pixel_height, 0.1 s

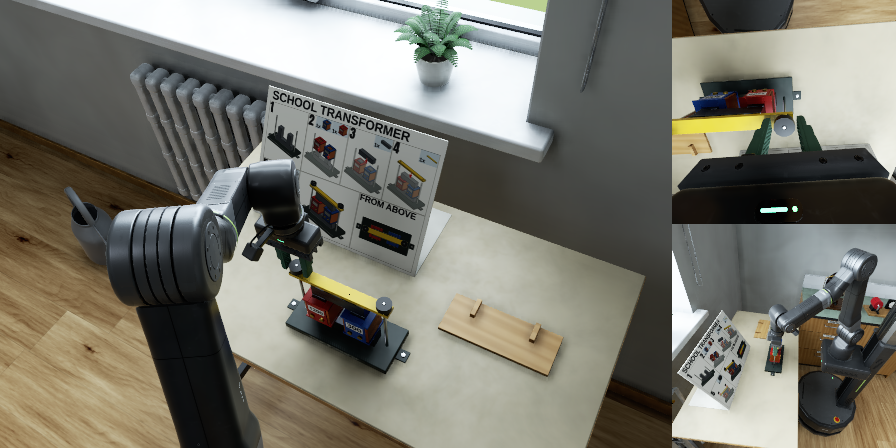R -166 946 687, 0 100 0, -87 0 49, 36. Base. Camera 1110, -8 77 64, 100 10 0

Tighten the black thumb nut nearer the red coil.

R296265164500500500464
